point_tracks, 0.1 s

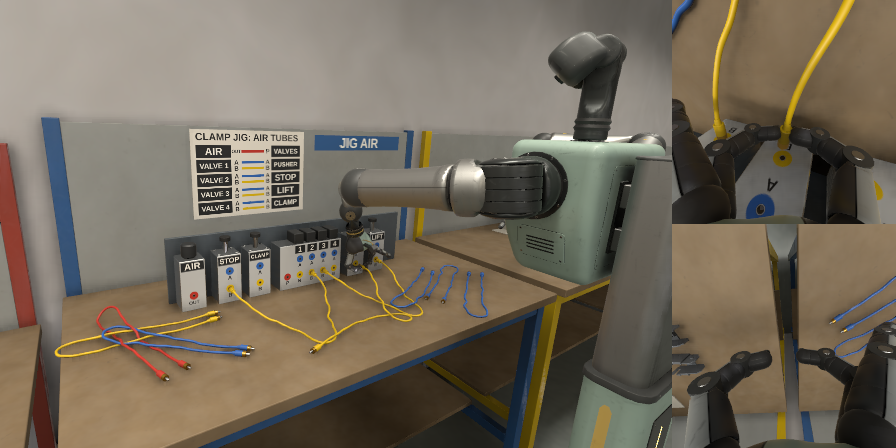R 694 13 1450, -9 94 32, -83 11 -55, 24, tips 0 -22 129, 23 100 132, 0 20 130, -23 99 132. L 96 158 1381, 20 86 46, -82 41 -40, 6, tips 0 14 127, 23 -103 129, 0 -10 130, -23 -103 128. Base. Camera 527, 4 -97 -25
0: (528.5, 195.5, 1.412)
1: (524.0, 225.9, 1.462)
2: (517.3, 227.3, 1.438)
3: (0.000, -0.022, 0.129)
4: (0.023, 0.100, 0.132)
5: (0.000, 0.020, 0.130)
6: (-0.023, 0.099, 0.132)
10: (356.0, 239.0, 1.325)
11: (359.1, 269.1, 1.375)
12: (364.9, 265.8, 1.386)
13: (0.000, 0.014, 0.127)
14: (0.023, -0.103, 0.129)
15: (0.000, -0.010, 0.130)
16: (-0.023, -0.103, 0.128)
base: (0.000, 0.000, 0.000)

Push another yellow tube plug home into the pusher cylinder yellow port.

0: (528.5, 195.6, 1.412)
1: (524.0, 225.9, 1.462)
2: (517.2, 227.3, 1.438)
4: (0.023, 0.103, 0.128)
5: (0.000, 0.020, 0.131)
6: (-0.023, 0.103, 0.128)
10: (355.0, 238.5, 1.331)
11: (358.8, 268.1, 1.382)
12: (363.3, 265.6, 1.390)
13: (0.000, -0.003, 0.116)
15: (0.000, 0.018, 0.107)
16: (-0.023, -0.104, 0.128)
